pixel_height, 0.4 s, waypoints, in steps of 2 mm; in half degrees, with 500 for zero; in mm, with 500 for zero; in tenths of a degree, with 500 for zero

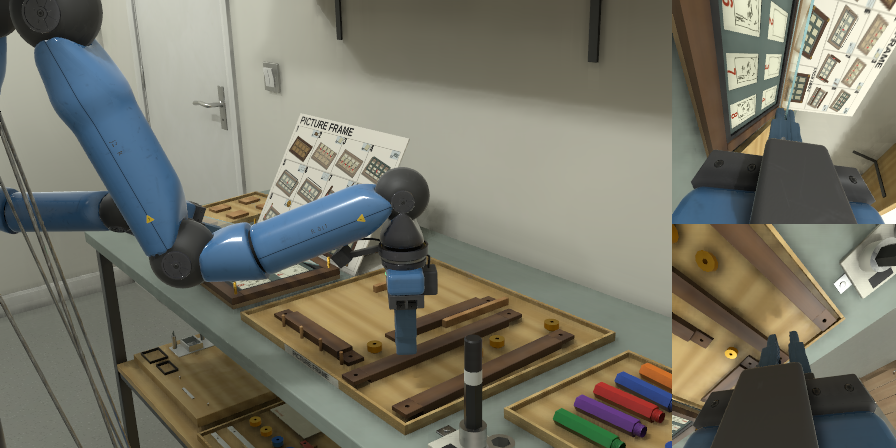R 73 535 1055, 0 100 0, -2 0 -100, 17. L -242 511 1497, 77 43 47, 37 -90 23, 2. Base. Camera 1470, -2 31 95, 100 5 0

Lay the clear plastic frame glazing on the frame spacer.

L228237477502500500499 B500500500
